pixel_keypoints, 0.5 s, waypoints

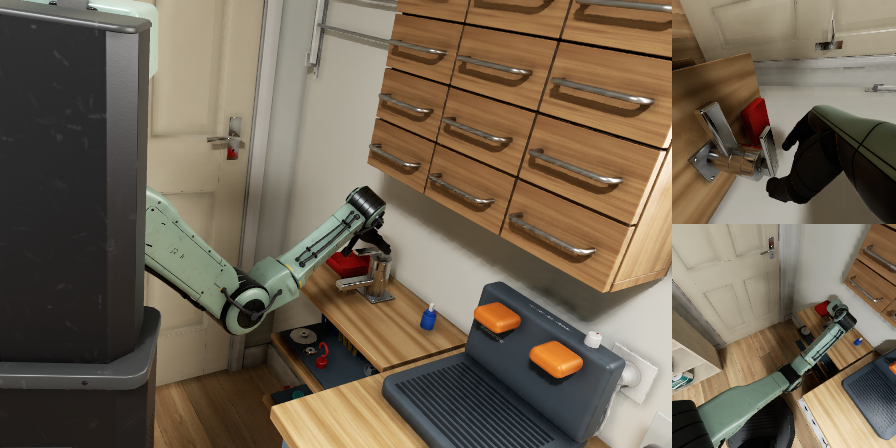R 106 49 1356, 53 53 66, -53 -40 75, 33, tips 20 20 149, 20 92 150, 8 52 90, -13 49 80. Base. Camera 701, 16 -91 -38

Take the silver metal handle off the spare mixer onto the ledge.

R519499511546539518540531503t500519500i501482500m500500500r499500500 B500500500
